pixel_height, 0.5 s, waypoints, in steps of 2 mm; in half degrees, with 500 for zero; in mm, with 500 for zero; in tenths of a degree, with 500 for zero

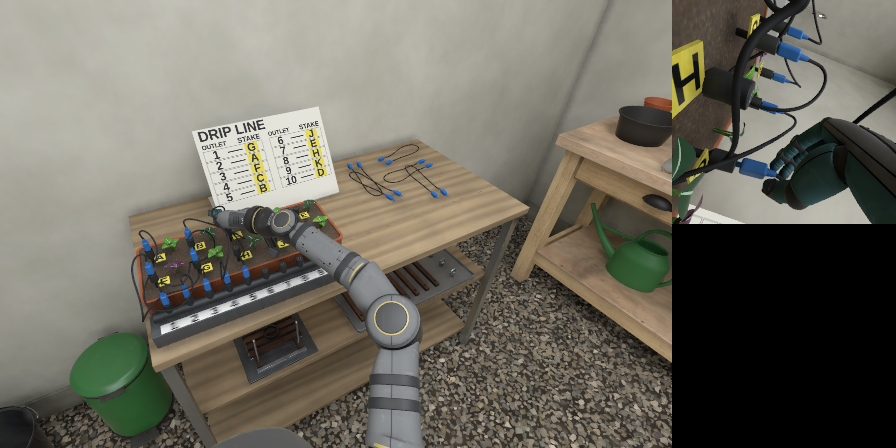R -279 543 709, -43 39 82, -90 -28 -34, 10, tips 13 27 104, 18 49 105, 4 50 105. Base. Camera 1544, 0 63 78, 100 0 0

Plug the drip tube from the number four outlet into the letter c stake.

R223214500500500500493t500505499i500496499m500497499 B500500500
